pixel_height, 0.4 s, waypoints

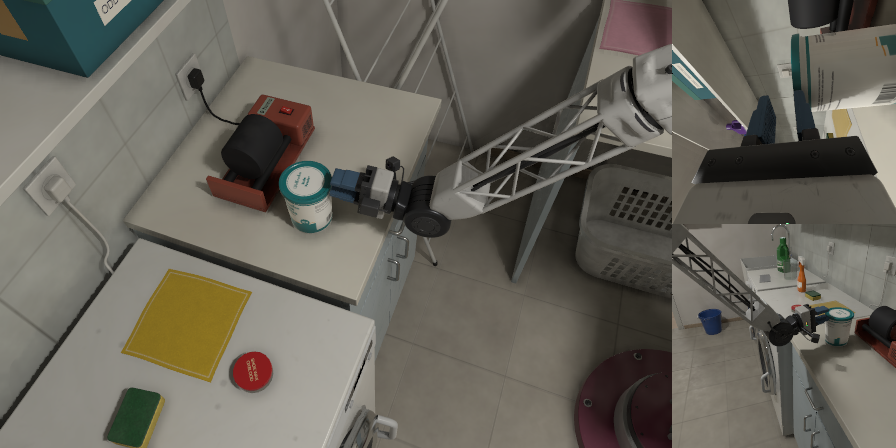R -49 817 662, -96 -11 27, -11 99 3, 26. Camera 957, -5 82 57, 100 6 0

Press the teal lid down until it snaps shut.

R337175164493500477477
